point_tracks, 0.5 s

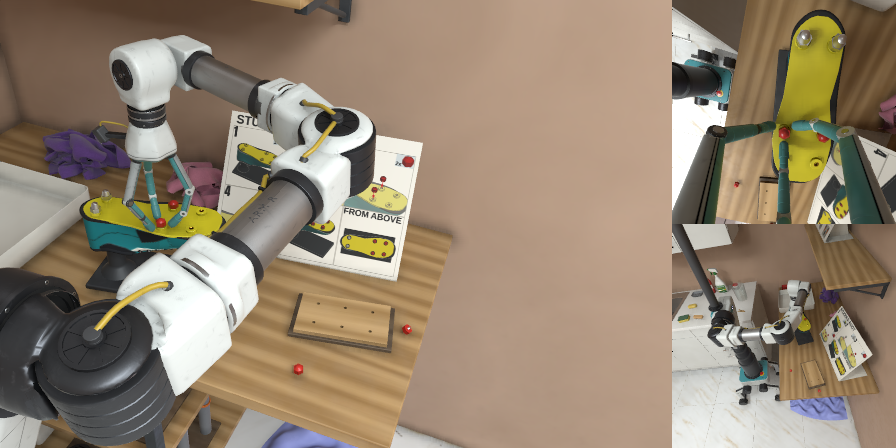R -324 -7 1064, -8 80 60, 53 -47 70, 28, tips 0 -21 199, 18 10 200, -18 10 199. Camera 840, 8 -80 -60
0: (152.3, 163.1, 0.993)
1: (149.1, 225.4, 1.047)
2: (168.8, 213.2, 1.081)
3: (0.000, -0.021, 0.199)
4: (0.018, 0.010, 0.200)
5: (-0.018, 0.010, 0.199)

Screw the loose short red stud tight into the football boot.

0: (152.5, 163.4, 0.993)
1: (161.7, 224.6, 1.053)
2: (156.6, 214.5, 1.076)
3: (0.000, -0.014, 0.199)
4: (0.010, 0.006, 0.200)
5: (-0.011, 0.007, 0.199)
